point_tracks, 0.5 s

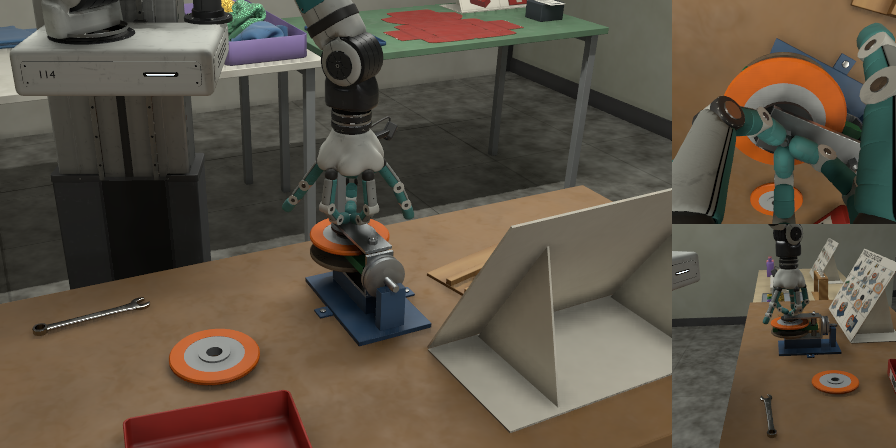R 22 -8 1234, 0 89 45, -6 45 -89, 8, tips 0 -11 133, 90 -29 145, 8 10 134, -8 10 133, -100 -32 140. Camera 664, 1 -89 -45
0: (350.1, 145.4, 1.180)
1: (349.5, 213.9, 1.247)
2: (348.7, 222.0, 1.222)
3: (0.000, -0.011, 0.133)
4: (0.090, -0.029, 0.145)
5: (0.008, 0.010, 0.134)
6: (-0.008, 0.010, 0.133)
7: (-0.100, -0.032, 0.140)

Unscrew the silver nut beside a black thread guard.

0: (350.3, 145.5, 1.181)
1: (346.4, 215.3, 1.243)
2: (351.7, 220.6, 1.226)
3: (0.000, -0.006, 0.129)
5: (0.004, 0.005, 0.130)
6: (-0.004, 0.006, 0.129)
7: (-0.099, -0.032, 0.140)
